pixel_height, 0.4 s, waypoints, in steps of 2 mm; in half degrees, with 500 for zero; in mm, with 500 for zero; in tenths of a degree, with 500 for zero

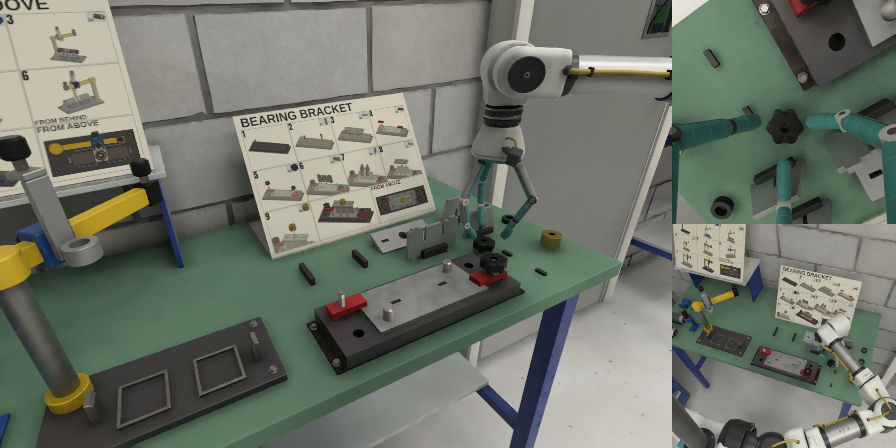R 271 355 636, 0 100 0, -82 0 57, 51, tips 0 -32 199, 27 16 199, -27 16 199. Base. Camera 1225, -3 46 89, 100 6 0

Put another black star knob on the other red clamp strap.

R484240422500499500499t500501501i500500501m500500501 B500500500
